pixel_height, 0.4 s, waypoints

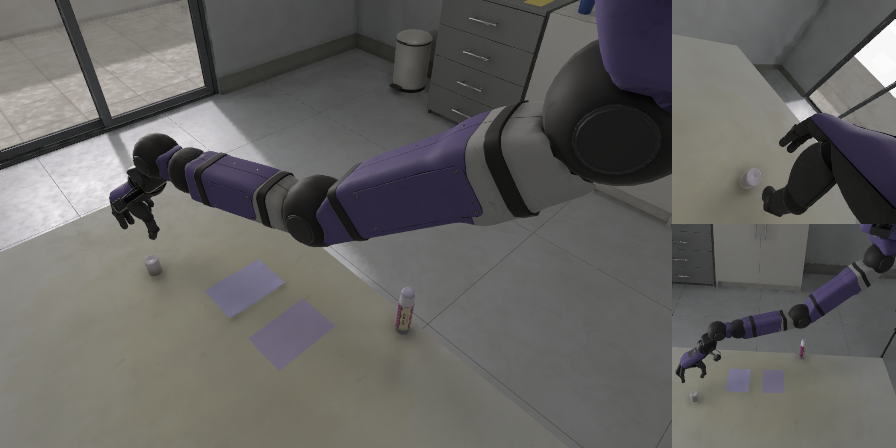R -404 637 695, 1 100 -1, -86 1 51, 59, tips 15 10 122, 24 85 123, 6 85 123, -8 32 78, -19 32 71. Base. Camera 771, 0 67 74, 100 0 0

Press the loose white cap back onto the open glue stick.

R147248071500500500501t500500500i500500500m501500500r499500500l500500501 B500500500
